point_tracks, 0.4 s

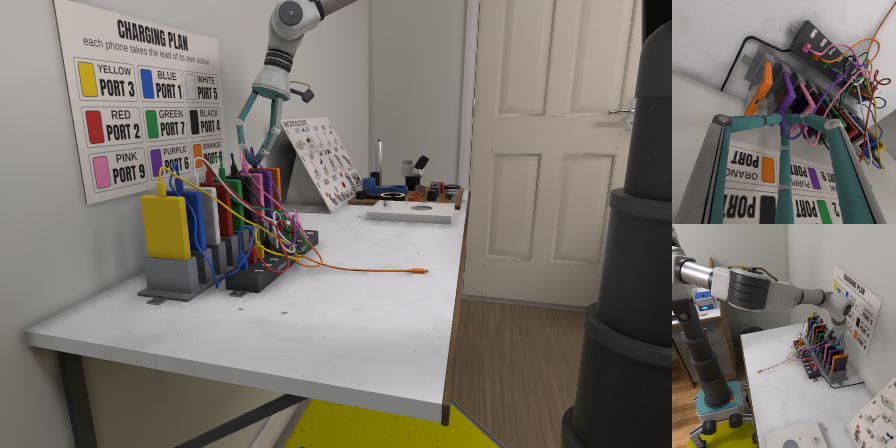R -180 -139 963, -25 97 6, -22 0 -97, 0, tips 0 -9 195, 3 3 199, -3 4 198. Base. Camera 286, -2 -97 -25
0: (266.5, 106.0, 0.956)
1: (255.0, 160.2, 0.973)
2: (251.4, 158.9, 0.953)
3: (0.000, -0.009, 0.195)
4: (0.003, 0.003, 0.199)
5: (-0.003, 0.004, 0.198)
base: (0.000, 0.000, 0.000)

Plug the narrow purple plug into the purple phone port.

0: (268.2, 109.9, 0.963)
1: (261.6, 166.1, 1.007)
2: (246.0, 159.2, 0.922)
3: (0.000, 0.023, 0.181)
4: (-0.042, -0.024, 0.166)
5: (0.041, -0.024, 0.167)
